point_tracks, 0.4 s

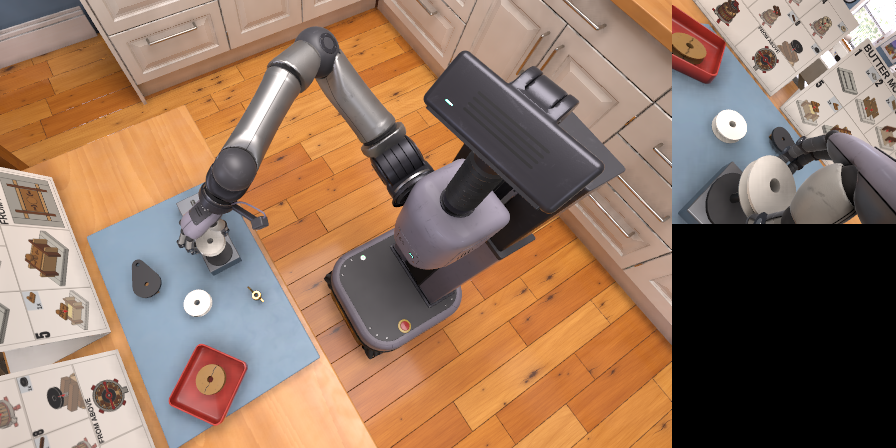R -253 32 752, -6 38 92, -86 46 -24, 48, tips 13 8 105, 20 70 105, 5 69 105, -8 36 47. Base. Camera 1640, 6 -38 -92
0: (190.7, 215.0, 0.642)
1: (224.3, 231.2, 0.761)
2: (192.3, 247.1, 0.744)
3: (0.013, 0.008, 0.105)
4: (0.020, 0.070, 0.105)
5: (0.005, 0.069, 0.105)
6: (-0.008, 0.036, 0.047)
base: (0.000, 0.000, 0.000)

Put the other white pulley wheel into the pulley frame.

0: (192.0, 215.8, 0.647)
1: (221.9, 233.4, 0.765)
2: (196.8, 245.9, 0.752)
3: (0.014, 0.026, 0.103)
4: (0.019, 0.060, 0.104)
5: (0.005, 0.059, 0.103)
